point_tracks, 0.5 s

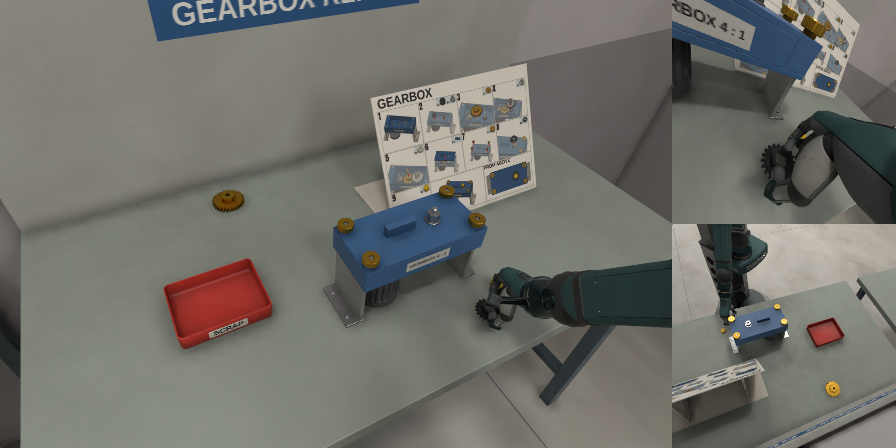R 290 161 838, -23 67 70, 23 -66 71, 15, tips 17 25 107, 18 67 108, 6 44 65. Base. Camera 699, 3 -73 -69
0: (523.2, 270.8, 0.754)
1: (489.8, 316.7, 0.825)
2: (489.5, 301.6, 0.851)
3: (0.017, 0.025, 0.107)
4: (0.018, 0.067, 0.108)
5: (0.006, 0.044, 0.065)
base: (0.000, 0.000, 0.000)

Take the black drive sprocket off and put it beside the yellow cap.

0: (521.2, 274.9, 0.761)
1: (488.1, 321.1, 0.831)
2: (487.9, 303.6, 0.860)
3: (0.017, 0.020, 0.107)
4: (0.017, 0.071, 0.108)
